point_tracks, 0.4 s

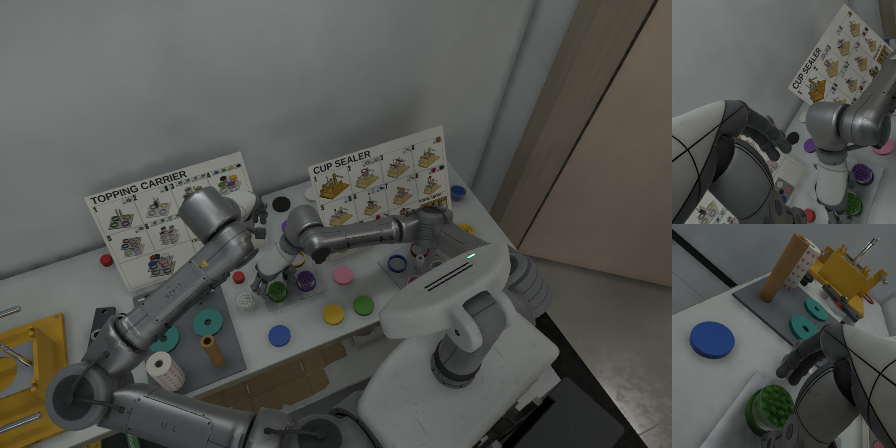R -161 173 1294, 1 58 81, -87 40 -28, 61, tips 12 11 134, 26 88 135, 7 89 135, -11 44 65. L -178 19 1015, 1 59 81, -18 80 -58, 62, tips 12 -12 134, 26 -89 135, 7 -90 135, -11 -43 71. Base. Camera 1203, -1 -59 -81
0: (271.5, 263.5, 1.197)
1: (289.8, 279.4, 1.306)
2: (263.1, 292.4, 1.283)
3: (0.012, 0.011, 0.134)
4: (0.026, 0.088, 0.135)
5: (0.007, 0.089, 0.135)
6: (-0.011, 0.044, 0.065)
10: (243.2, 196.6, 0.918)
11: (247.2, 247.4, 0.992)
12: (257.8, 216.9, 1.039)
13: (0.012, -0.012, 0.134)
14: (0.026, -0.089, 0.135)
15: (0.007, -0.090, 0.135)
16: (-0.011, -0.043, 0.071)
base: (0.000, 0.000, 0.000)

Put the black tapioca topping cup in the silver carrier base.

0: (289.1, 253.6, 1.162)
1: (306.9, 270.7, 1.271)
2: (278.9, 284.3, 1.247)
3: (0.012, 0.010, 0.134)
4: (0.025, 0.092, 0.135)
5: (0.007, 0.092, 0.135)
6: (-0.011, 0.044, 0.071)
10: (243.2, 196.6, 0.918)
11: (247.1, 247.4, 0.992)
12: (257.7, 216.8, 1.039)
13: (0.013, -0.011, 0.134)
16: (-0.011, -0.044, 0.070)
